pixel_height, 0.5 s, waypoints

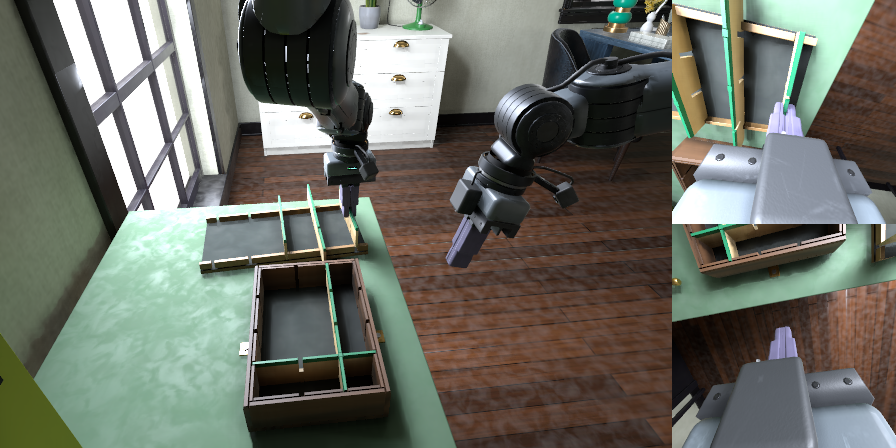R 176 370 447, -25 97 -3, -11 0 99, 0. L 26 454 708, 0 100 0, 98 0 18, 4. Camera 518, 0 57 82, 100 0 0

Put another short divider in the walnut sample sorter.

R458256148500500500500 L347189115500495500496
